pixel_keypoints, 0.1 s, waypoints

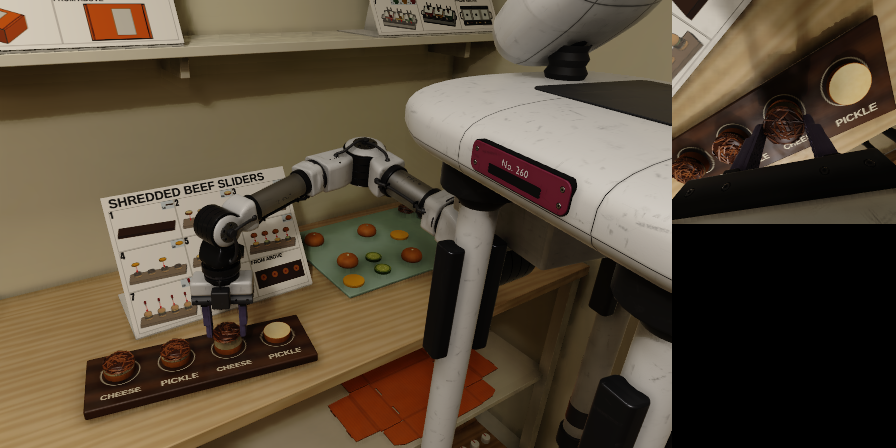R -213 205 966, -3 90 43, 100 -2 9, 52. Base. Camera 673, 2 -90 -43

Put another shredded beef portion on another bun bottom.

R387584505374662505408660504 B501499500
